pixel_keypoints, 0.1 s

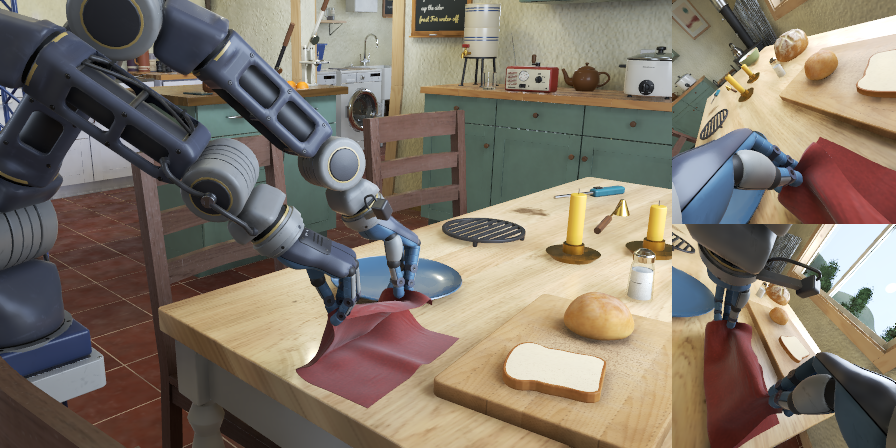R 0 102 813, 11 88 46, 99 -8 -9, 0, tips 11 37 105, 18 41 105, 3 41 106, -11 38 102. L 97 93 958, 7 100 7, -78 10 -62, 0, tips 13 -33 106, 18 -44 106, 3 -44 108, -11 -38 102. Camera 423, 0 -96 -27

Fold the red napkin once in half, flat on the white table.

R501523492505651492521649491t506533481i498481490m502489493r500500500 L566479498564602501574598502t505462480i497521490m501515491r500500500
